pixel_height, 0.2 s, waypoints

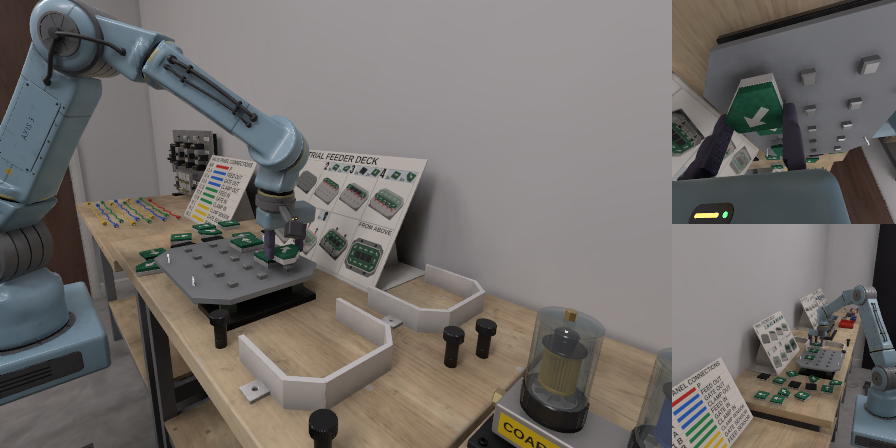R -114 215 608, -11 98 13, -76 1 -65, 54. Base. Camera 315, 1 26 97, 100 -2 0

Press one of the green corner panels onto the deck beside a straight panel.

R272255091500500500491
